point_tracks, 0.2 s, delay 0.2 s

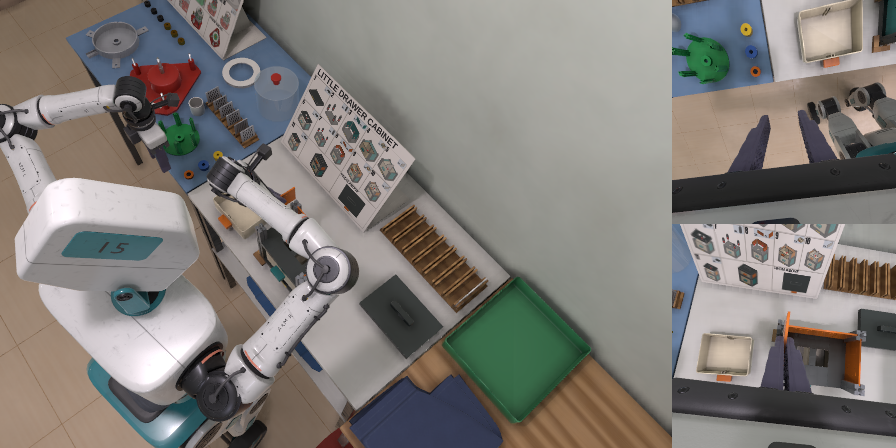R -143 -60 1292, 32 15 94, 62 71 -33, 3. L -463 -168 1356, -5 45 89, 63 71 -32, 44. Base. Camera 1402, 5 -45 -89
0: (256.0, 188.8, 1.180)
1: (275.3, 196.1, 1.296)
2: (280.7, 202.4, 1.289)
10: (146.6, 131.6, 1.249)
11: (165.5, 167.5, 1.346)
12: (152.8, 151.2, 1.367)
base: (0.000, 0.000, 0.000)

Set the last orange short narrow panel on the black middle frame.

0: (255.1, 192.2, 1.194)
1: (274.4, 199.4, 1.310)
2: (279.0, 204.9, 1.303)
10: (146.8, 131.7, 1.249)
11: (165.7, 167.5, 1.346)
12: (153.0, 151.2, 1.367)
